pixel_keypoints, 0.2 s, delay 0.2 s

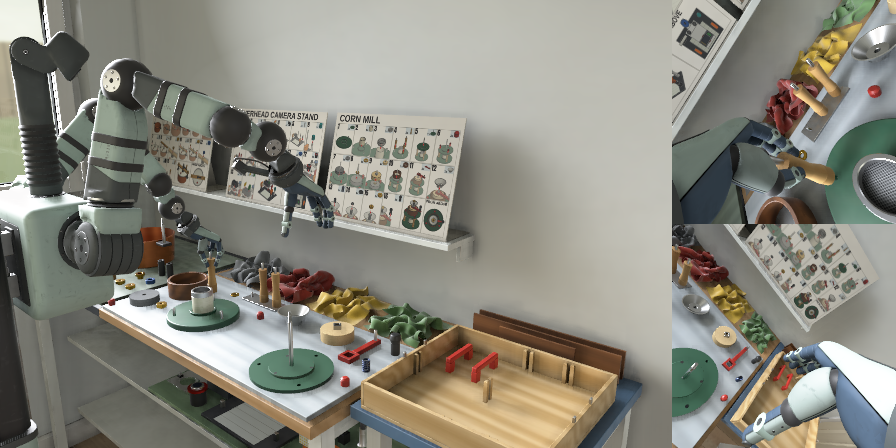R -62 6 1118, 1 97 25, 68 -19 71, 81, tips 13 -10 103, 18 89 104, 3 89 105, -11 90 102. L -356 110 1635, 2 97 25, -79 17 -58, 12, tips 14 -26 104, 21 -48 105, 4 -53 105, -8 -36 47. Base. Camera 657, -1 -97 -25

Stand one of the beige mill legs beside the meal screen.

R466413500 L372497500372560502379557498t503478492i496511495m500511495r500500500 B500500500
